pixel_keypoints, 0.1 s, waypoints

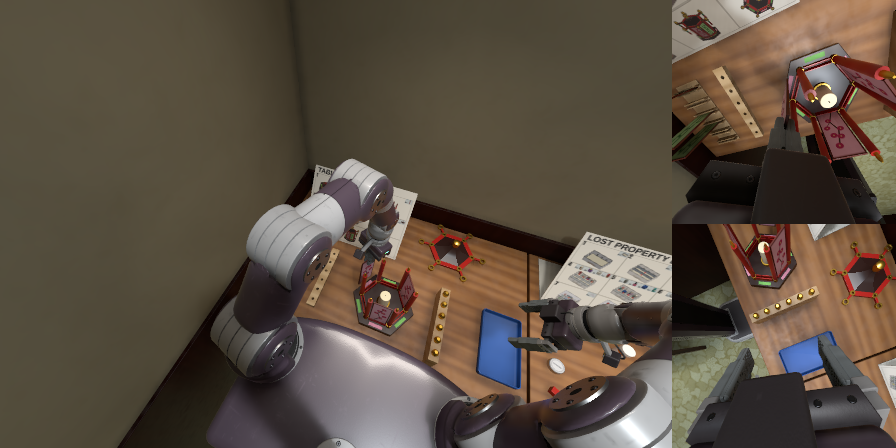R 459 249 663, -33 34 88, 57 -67 47, 92. L 112 119 895, -8 62 78, 61 65 -46, 3. Base. Camera 1817, 0 -58 -81

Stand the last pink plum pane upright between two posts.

R737647500677678500689621500 L542526503537558505534554500 B500500500
